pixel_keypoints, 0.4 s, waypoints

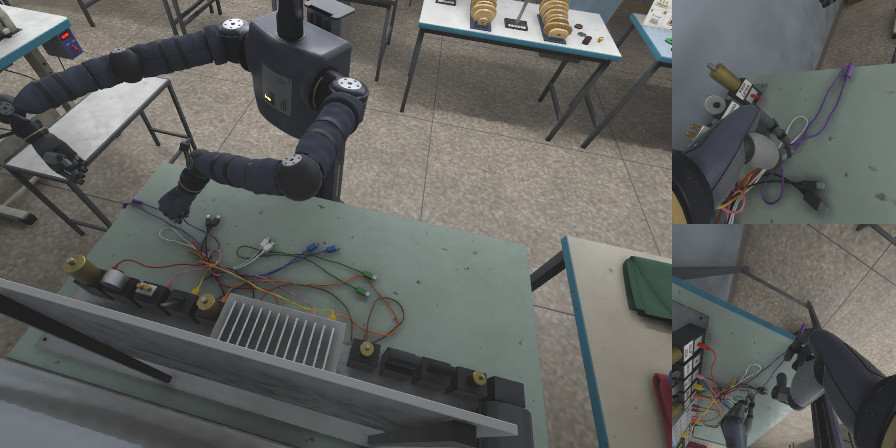R -718 -129 905, 82 56 8, -36 40 84, 10, tips 18 29 107, 18 65 108, 6 43 74, -10 41 66, -22 40 59. L -455 -24 945, -10 50 86, 86 -40 33, 0, tips 16 -39 124, 17 -54 124, 7 -45 63, -10 -43 56, -22 -42 51. Base. Camera 862, 5 -57 -82

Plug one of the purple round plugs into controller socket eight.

R210395501246426497250436505t500500499i500501500m500500500r500500500l500500500 L333454506352486507342491504t502477490i504521490m500500500r500500500l500500500 B500500500
